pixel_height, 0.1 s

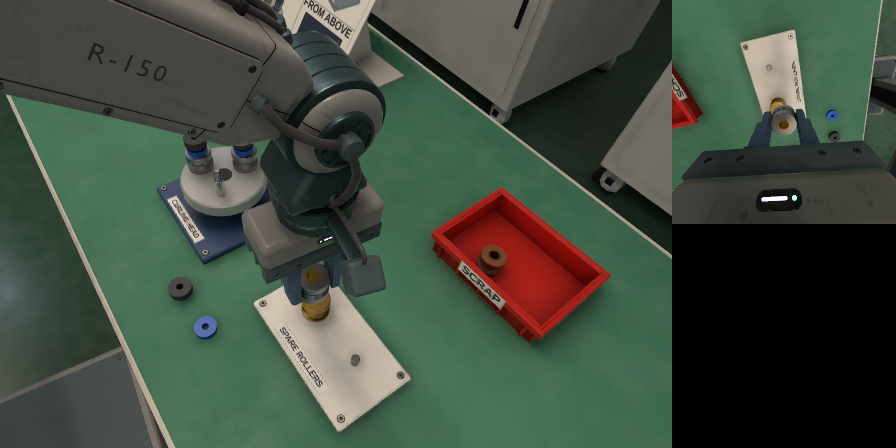R -1 419 248, 0 100 0, -88 0 -48, 33. Base. Camera 528, 4 79 61, 100 -5 0

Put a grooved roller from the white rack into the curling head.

R290249127500500500492 B500500500
